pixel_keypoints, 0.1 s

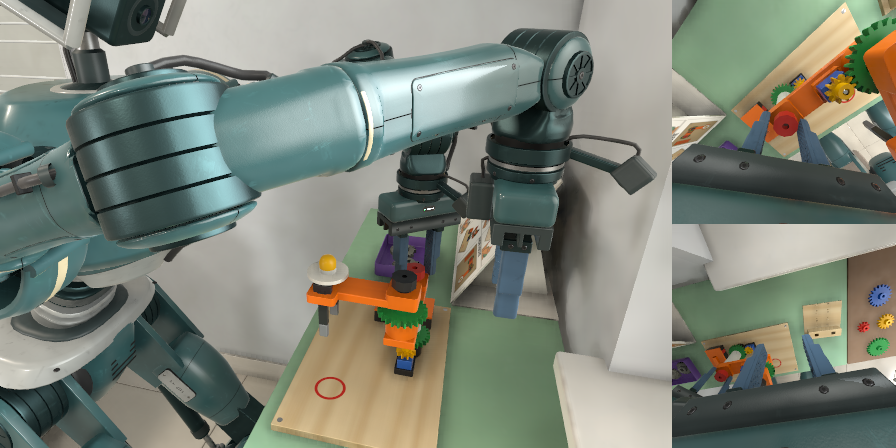R 168 64 481, 1 91 42, -26 41 -87, 50. L 119 66 726, 1 91 42, -94 16 -32, 39. Base. Camera 1253, 0 -91 -42

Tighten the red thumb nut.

R685423500 L584453499566576485589554513 B500500500
